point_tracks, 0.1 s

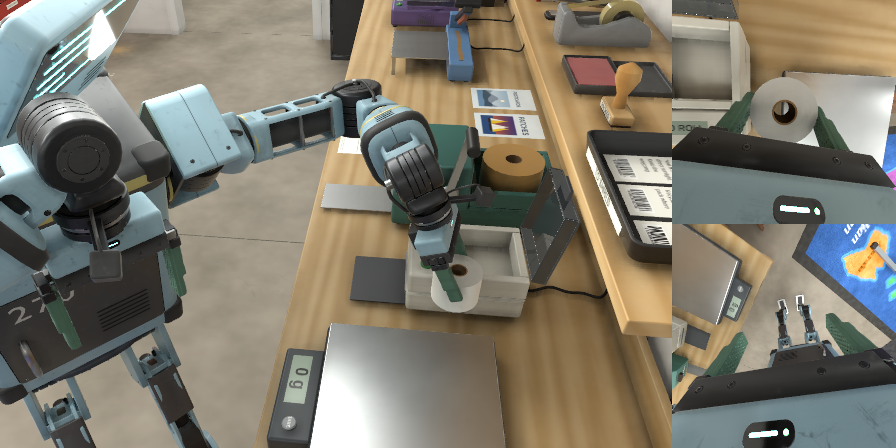R -227 92 634, 1 78 63, -79 40 -48, 110. L 203 86 968, 42 78 47, -29 60 -74, 78. Camera 1753, -1 -78 -63
0: (96.0, 221.1, 0.559)
1: (180.3, 280.9, 0.665)
2: (65.6, 336.5, 0.604)
10: (433.0, 218.3, 0.911)
11: (453.1, 295.7, 0.931)
12: (461.3, 256.0, 1.004)

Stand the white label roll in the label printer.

0: (95.9, 221.1, 0.559)
1: (180.2, 280.9, 0.665)
2: (65.4, 336.5, 0.603)
10: (446.1, 201.9, 0.946)
11: (467.5, 273.9, 0.971)
12: (470.6, 240.1, 1.038)
